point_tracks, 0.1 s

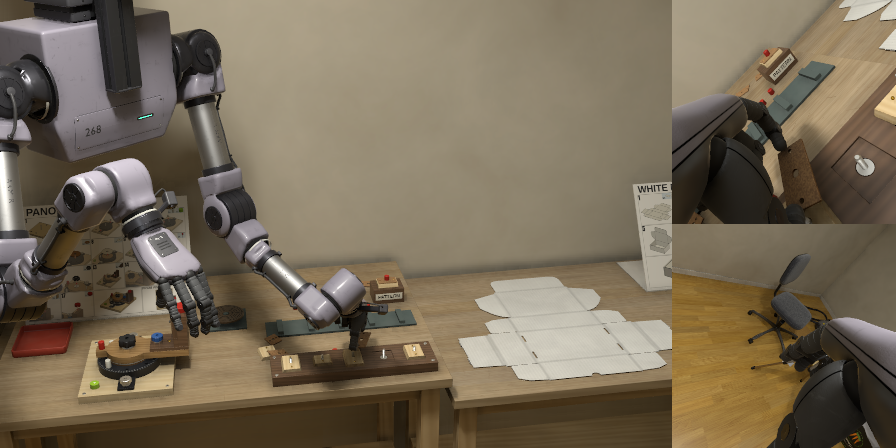R -239 138 1338, 3 92 38, 76 23 -61, 96, tips 15 -12 123, 26 105 124, 5 106 125, -16 106 122, -40 102 103. L 47 261 1922, 1 88 47, -13 46 -88, 33, tips 15 -14 111, 24 -79 112, 5 -44 64, -12 -42 57, -28 -40 52. Base. Camera 1879, -2 -92 -38
0: (176.3, 241.1, 1.292)
1: (160.5, 300.2, 1.373)
2: (208.2, 321.9, 1.303)
3: (0.015, -0.012, 0.123)
4: (0.026, 0.105, 0.124)
5: (0.005, 0.106, 0.125)
6: (-0.016, 0.106, 0.122)
7: (-0.040, 0.102, 0.103)
10: (355.9, 293.5, 1.866)
11: (354.4, 345.2, 1.899)
12: (357.0, 331.5, 1.946)
13: (0.015, -0.014, 0.111)
14: (0.024, -0.079, 0.112)
15: (0.005, -0.044, 0.064)
16: (-0.012, -0.042, 0.057)
17: (-0.028, -0.040, 0.052)
base: (0.000, 0.000, 0.000)

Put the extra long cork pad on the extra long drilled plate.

0: (176.1, 241.2, 1.292)
1: (160.3, 300.2, 1.374)
2: (208.0, 321.9, 1.303)
10: (350.2, 296.0, 1.854)
11: (351.1, 347.2, 1.887)
12: (349.2, 338.0, 1.922)
13: (0.016, -0.019, 0.110)
14: (0.023, -0.074, 0.111)
15: (0.005, -0.044, 0.065)
16: (-0.011, -0.041, 0.058)
17: (-0.027, -0.039, 0.053)
